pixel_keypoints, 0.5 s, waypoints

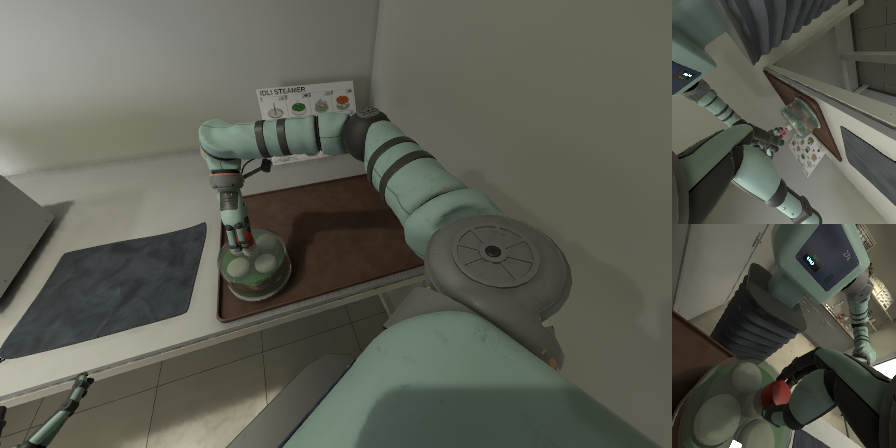R -205 31 509, -1 68 73, 11 73 -68, 30, tips 14 18 104, 18 60 105, 3 61 105. L -422 251 321, -35 -53 78, -94 26 -24, 81, tips 13 10 103, 18 -89 104, 3 -90 105. Base. Head -44 47. Camera 1549, 1 -68 -73

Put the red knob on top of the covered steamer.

R393462514412513502410530523t499511498i500492498m500496499 L136905500t500500500i500500500m500500500 B500500500
